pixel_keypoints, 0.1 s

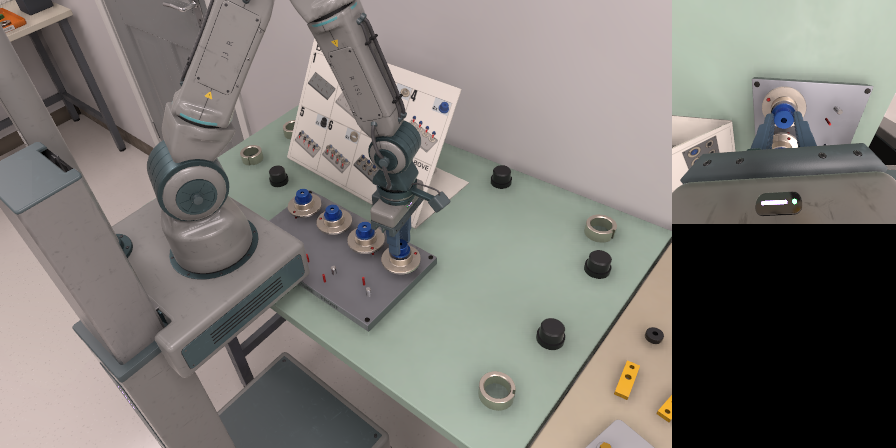R 121 35 1070, 11 72 69, -56 62 -55, 28. Base. Camera 850, -12 -72 -68

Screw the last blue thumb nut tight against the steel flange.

R561454501567522490558529510 B500500500
